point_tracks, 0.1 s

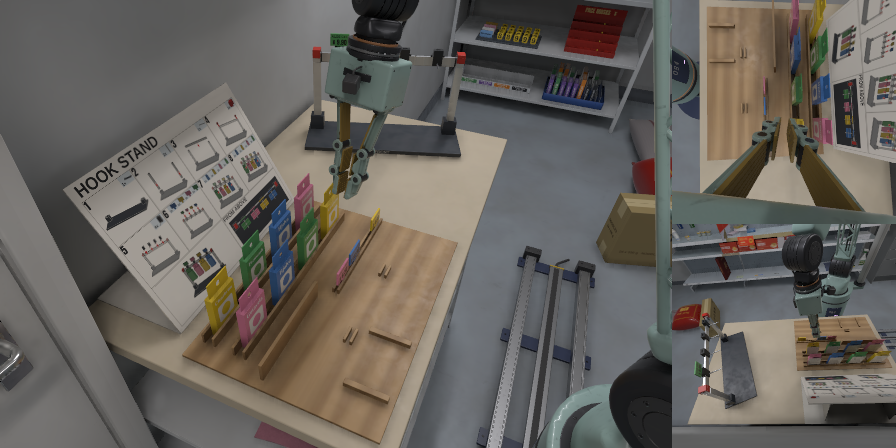R 20 -77 906, -17 86 49, -83 -39 40, 14. Base. Camera 1529, 1 -76 -64
0: (357.6, 122.6, 0.847)
1: (353.0, 185.9, 0.899)
2: (338.1, 179.5, 0.913)
base: (0.000, 0.000, 0.000)

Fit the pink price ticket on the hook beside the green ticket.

0: (353.2, 147.9, 0.825)
1: (352.5, 211.5, 0.877)
2: (336.2, 206.0, 0.888)
